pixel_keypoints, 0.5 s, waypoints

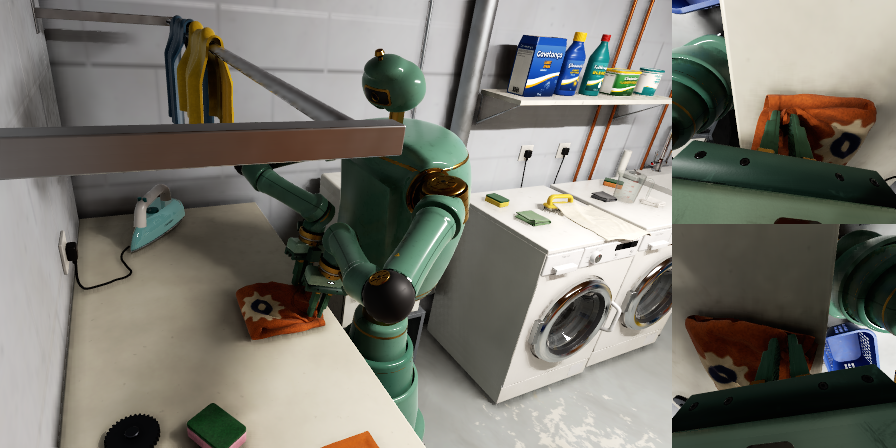R -103 158 1254, -26 93 26, 79 5 61, 13. L -53 221 1138, -32 86 39, -90 -16 -40, 13. Base. Camera 1638, 9 -89 -44

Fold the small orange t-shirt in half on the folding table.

R472522500454582494471581506 L493569499468626496490628505 B500500500
